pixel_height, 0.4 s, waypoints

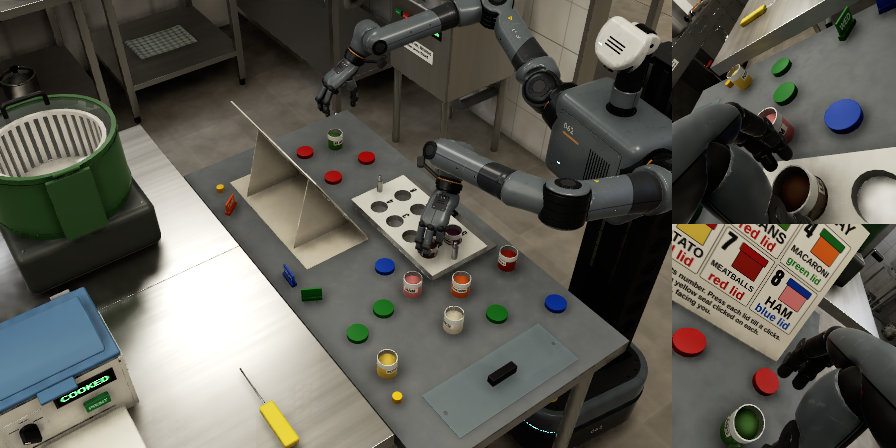R -26 1206 1785, 0 100 0, -90 0 -43, 70, tips 17 3 124, 28 90 124, 6 90 125, -13 40 67. L 194 1280 1300, -1 100 0, 44 0 90, 54, tips 16 -12 124, 27 -82 125, 6 -82 125, -13 -40 66. Base. Camera 1349, -2 68 73, 100 3 0

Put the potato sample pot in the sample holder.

R339105143t500500500i500500500m500500500r500500501 L426231127500506500506t500504500i500497500m500496500r500500501 B500500500
